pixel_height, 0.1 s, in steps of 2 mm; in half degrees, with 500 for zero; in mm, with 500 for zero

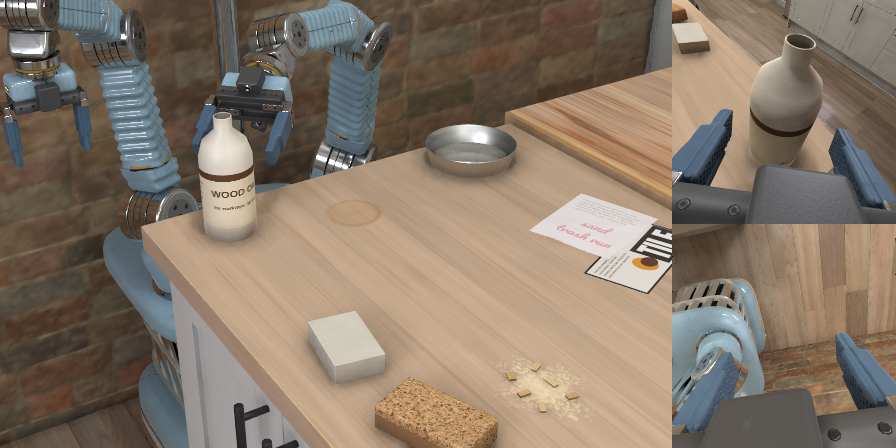R -444 655 1405, 0 100 0, -86 0 -51, 94. L -148 594 1265, -23 38 -89, -97 0 25, 94. Camera 1613, -1 49 87, 100 2 0

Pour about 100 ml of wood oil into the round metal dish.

R051147479 L229165503499500500500
